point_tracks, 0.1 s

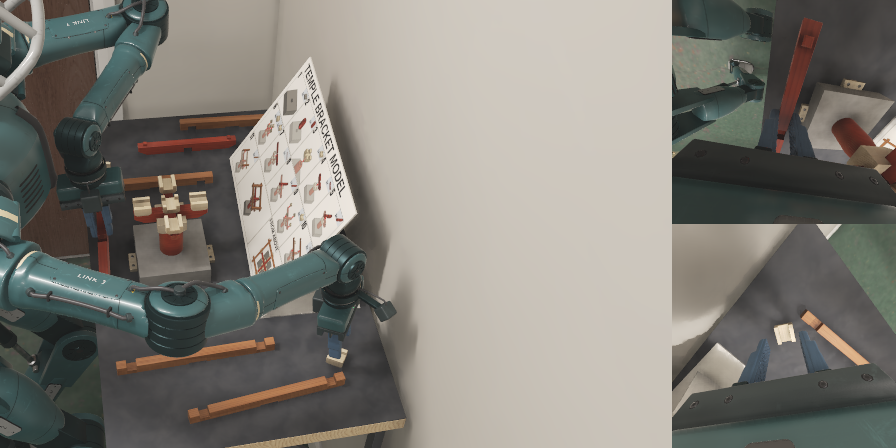R 7 201 1596, -1 70 71, -32 67 -67, 42. L -429 8 1690, 2 73 68, 98 -15 14, 16. Base. Camera 2200, 11 -68 -73
0: (340.1, 294.2, 1.510)
1: (344.5, 326.0, 1.616)
2: (333.3, 353.0, 1.575)
10: (87.5, 176.9, 1.608)
11: (110.4, 225.8, 1.692)
12: (90.7, 228.8, 1.687)
base: (0.000, 0.000, 0.000)

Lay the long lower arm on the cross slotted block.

0: (340.0, 294.2, 1.510)
1: (344.4, 326.0, 1.616)
2: (333.2, 352.9, 1.575)
10: (88.3, 168.1, 1.598)
11: (108.8, 218.2, 1.681)
12: (92.8, 220.5, 1.677)
